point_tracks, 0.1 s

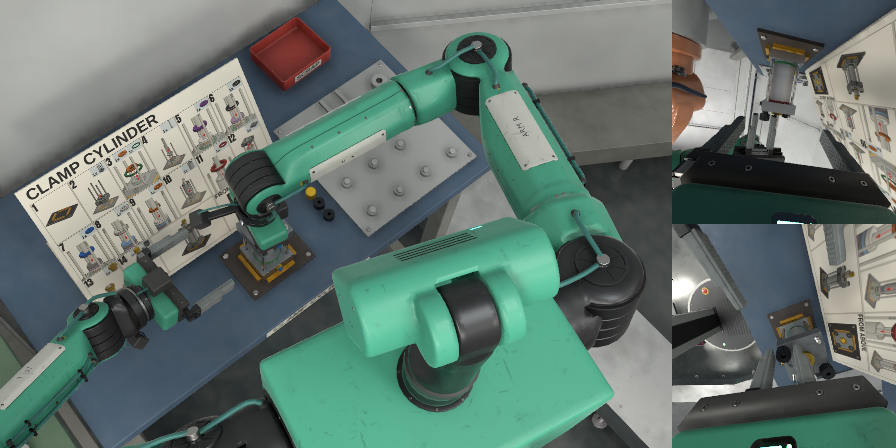R -124 28 1404, -4 42 91, -49 -80 35, 27. L -218 61 1396, 72 -50 49, -67 -68 29, 110. Base. Camera 1436, 4 -42 -91
0: (257.1, 208.2, 1.296)
1: (266.6, 251.4, 1.396)
2: (253.4, 228.5, 1.413)
10: (142.6, 299.7, 1.337)
11: (178.4, 233.2, 1.415)
12: (227.9, 287.9, 1.377)
base: (0.000, 0.000, 0.000)

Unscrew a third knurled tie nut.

0: (257.1, 208.0, 1.295)
1: (266.2, 251.4, 1.396)
2: (253.2, 228.3, 1.412)
10: (142.6, 299.7, 1.337)
11: (178.4, 233.2, 1.415)
12: (227.9, 287.9, 1.378)
